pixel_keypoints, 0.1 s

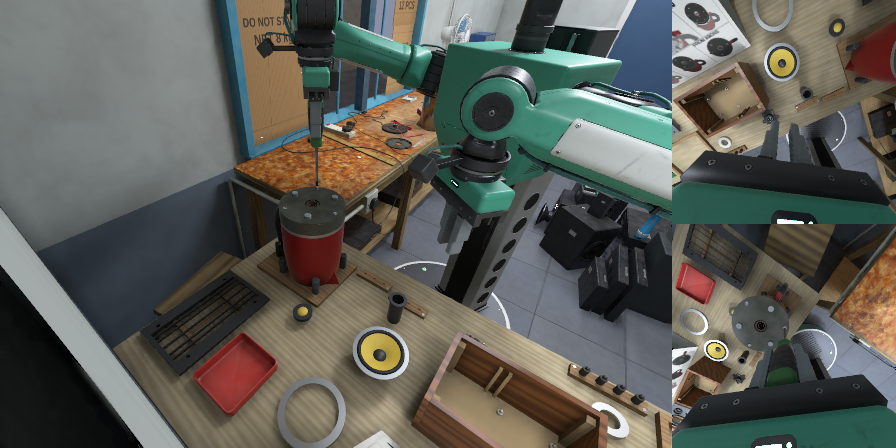R -44 -202 640, -4 79 61, -10 -61 78, 29. L 178 27 476, -4 79 61, -26 -60 76, 15. Base. Camera 602, 4 -79 -61

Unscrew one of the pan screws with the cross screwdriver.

R477260503476357522480352485 L636422500 B500500500
